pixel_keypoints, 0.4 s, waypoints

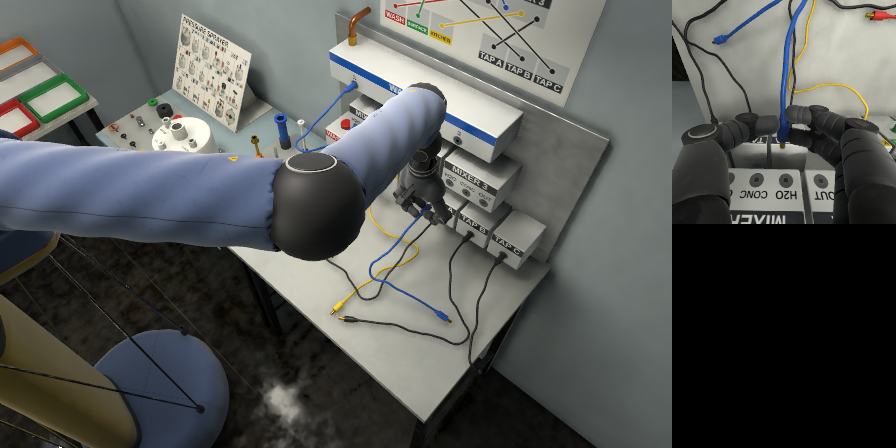R 211 -26 1181, 15 52 84, -69 -55 46, 7, tips 0 -17 158, 15 10 161, -15 15 160. Base. Camera 1961, -6 -60 -80

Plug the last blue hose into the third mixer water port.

R595420517597467517592460514t500508496i500493496m500494497 B500500500
